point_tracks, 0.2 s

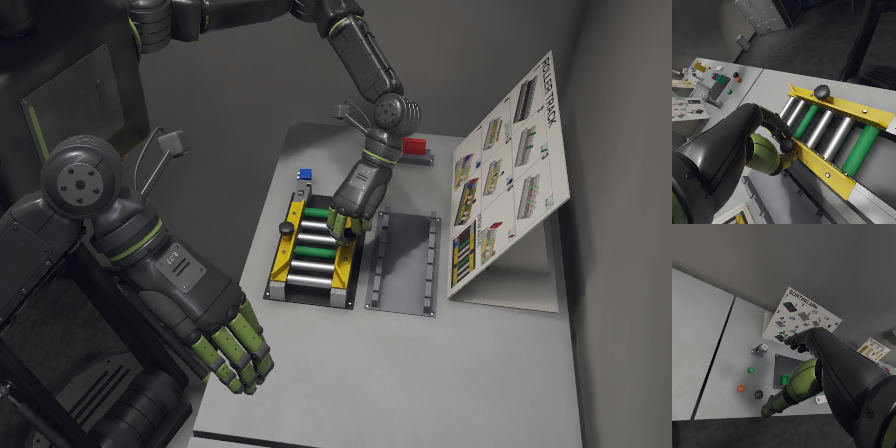R -126 123 759, -1 72 70, 88 33 -33, 96, tips 15 -12 123, 21 106 124, 4 106 125, -13 107 122, -28 104 102. L 23 12 1295, -1 72 70, 60 -55 58, 20, tips 16 -29 124, 24 -64 125, 7 -65 125, -10 -43 56, -22 -42 51. Base. Camera 991, 1 -72 -70
0: (200.1, 263.0, 0.676)
1: (168.1, 320.7, 0.778)
2: (261.3, 363.9, 0.740)
3: (0.015, -0.012, 0.123)
4: (0.021, 0.106, 0.124)
5: (0.004, 0.106, 0.125)
6: (-0.013, 0.107, 0.122)
7: (-0.028, 0.104, 0.102)
10: (350.0, 177.9, 1.211)
11: (354.8, 223.2, 1.306)
12: (341.2, 236.0, 1.283)
13: (0.016, -0.029, 0.124)
14: (0.024, -0.064, 0.125)
15: (0.007, -0.065, 0.125)
16: (-0.010, -0.043, 0.056)
17: (-0.022, -0.042, 0.051)
base: (0.000, 0.000, 0.000)

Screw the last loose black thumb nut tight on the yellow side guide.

0: (200.3, 263.2, 0.676)
1: (168.4, 320.9, 0.778)
2: (261.6, 364.1, 0.740)
10: (350.7, 178.6, 1.211)
11: (354.7, 227.9, 1.299)
12: (341.6, 232.1, 1.291)
13: (0.016, -0.042, 0.121)
14: (0.023, -0.058, 0.124)
15: (0.006, -0.058, 0.123)
17: (-0.021, -0.041, 0.051)
